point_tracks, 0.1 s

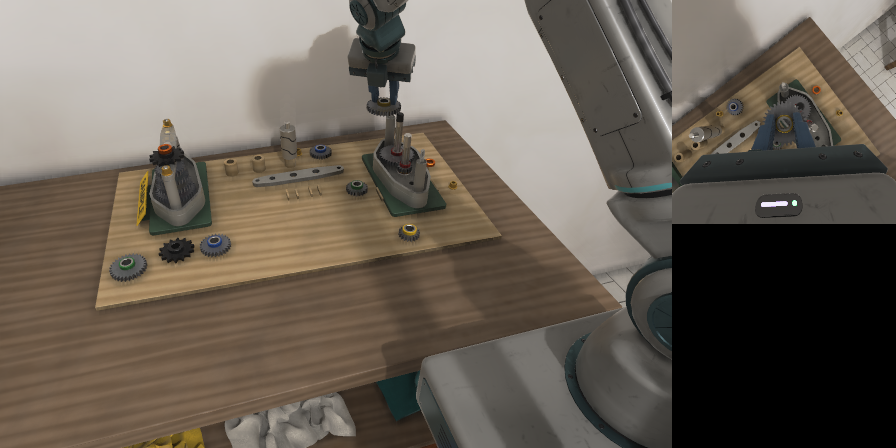R 94 -248 943, 14 42 90, 95 19 -24, 26. Base. Camera 613, -1 -77 -64
0: (380.1, 49.0, 0.835)
1: (372.1, 93.4, 0.948)
2: (395.1, 96.4, 0.937)
base: (0.000, 0.000, 0.000)

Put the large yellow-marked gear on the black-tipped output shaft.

0: (398.0, 49.1, 0.848)
1: (393.9, 93.6, 0.958)
2: (404.2, 94.9, 0.953)
